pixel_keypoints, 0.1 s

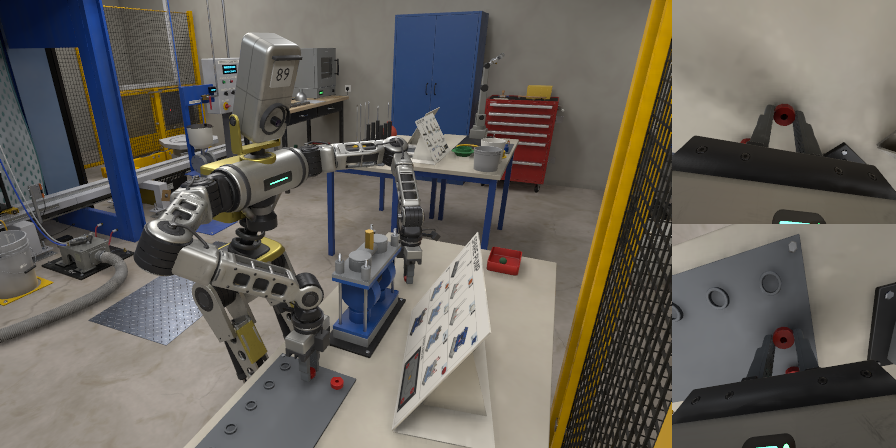R -59 330 950, 1 92 39, 47 -35 81, 28. L 231 170 1345, 1 92 39, 7 39 -92, 28. Base. Camera 696, -1 -92 -39

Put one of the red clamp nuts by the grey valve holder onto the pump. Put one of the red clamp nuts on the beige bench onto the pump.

R471649499471719511476711487 L573526499571579509570574490 B500500500
